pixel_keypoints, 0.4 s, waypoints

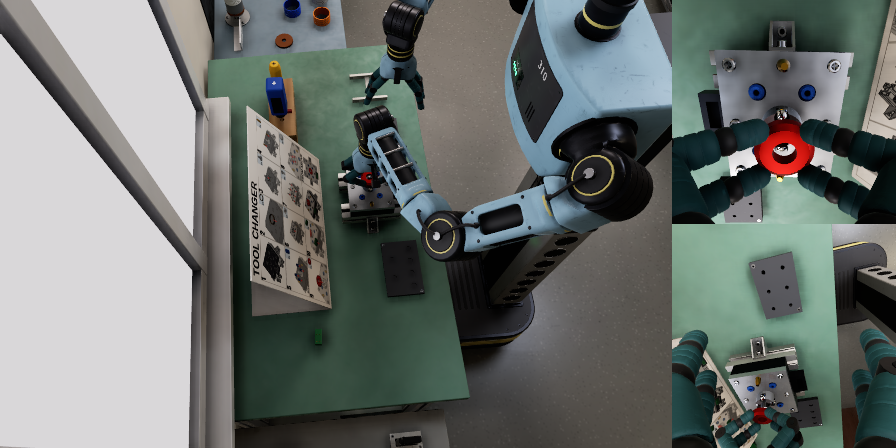R 144 -312 1317, 0 53 85, 99 11 -7, 112, tips 19 -66 131, 19 66 131, -19 66 131, -19 -66 131. L 82 -108 1317, 2 45 89, -100 9 -3, 18, tips 19 17 108, 19 -17 108, -19 -17 108, -19 18 108. Base. Camera 2106, -2 -41 -91

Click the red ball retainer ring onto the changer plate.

R562252500t500500500i500500500m500500500r500500500 L535393504527436503538435503t500496498i500504498m500505497r500496498 B500500500
